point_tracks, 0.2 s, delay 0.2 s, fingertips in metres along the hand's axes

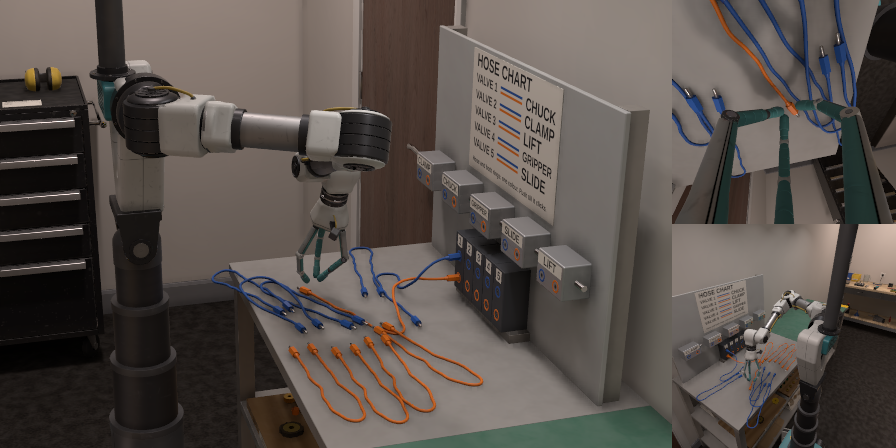R -42 116 2499, -18 82 54, -90 -36 25, 14, tips 0 -7 199, 23 14 200, -6 4 199. Base. Camera 1025, 1 -94 -34
0: (325.4, 230.9, 2.434)
1: (323.0, 277.4, 2.495)
2: (309.4, 271.9, 2.503)
3 thumb: (0.000, -0.007, 0.199)
4 index: (0.023, 0.014, 0.200)
5 middle: (-0.006, 0.004, 0.199)
base: (0.000, 0.000, 0.000)

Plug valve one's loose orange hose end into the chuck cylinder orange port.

0: (326.2, 233.6, 2.439)
1: (323.3, 279.9, 2.499)
2: (309.8, 274.6, 2.507)
3 thumb: (0.000, -0.007, 0.200)
